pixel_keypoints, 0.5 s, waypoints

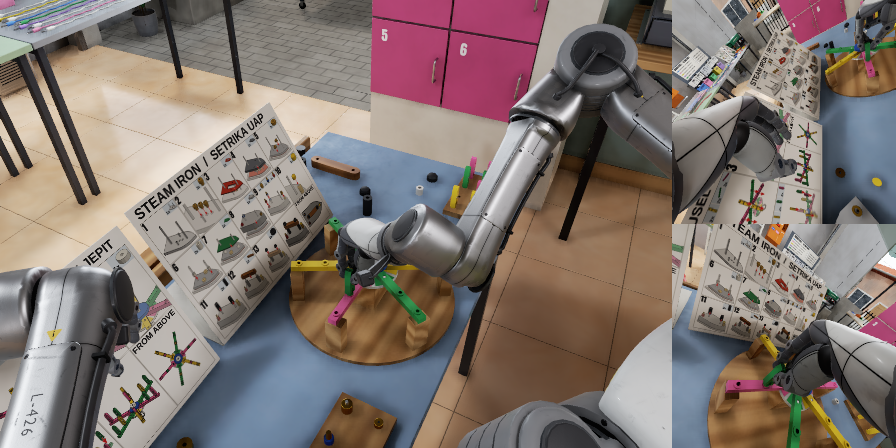R 29 85 901, -10 65 75, -51 -68 53, 0, tips 17 42 134, 27 62 137, 6 50 131, -11 47 60. L -277 163 676, 2 75 66, 7 65 -75, 32, tips 15 -27 134, 25 -75 135, 7 -75 135, -11 -44 71. Base. Camera 804, -2 -76 -66

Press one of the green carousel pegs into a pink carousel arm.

R526504501520578501513566501t497507498i497488495m501506503r500500500 L256593500282709503291664498t500501500i500501500m500500500r500500500 B500500500
